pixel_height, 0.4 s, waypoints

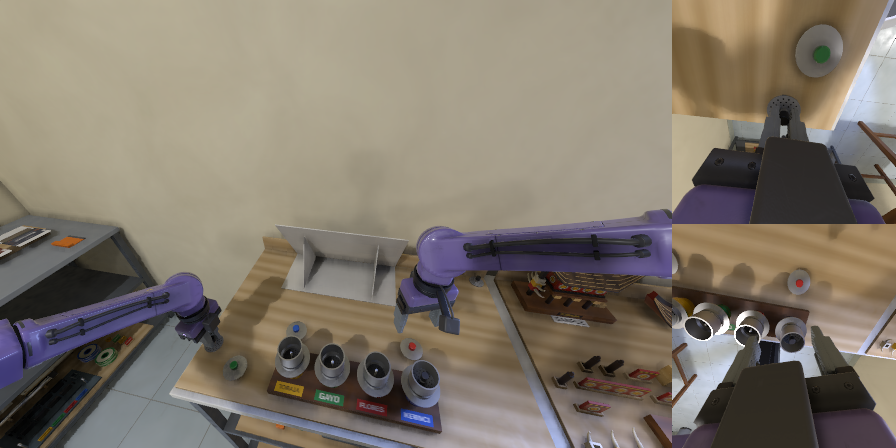R 178 470 290, 0 100 0, 98 0 18, 74. L -349 641 342, 0 100 0, -24 0 -97, 14. Base. Camera 714, 0 58 81, 100 0 0

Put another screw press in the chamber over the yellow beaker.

R416320245 L216325158500458500486 B500500500
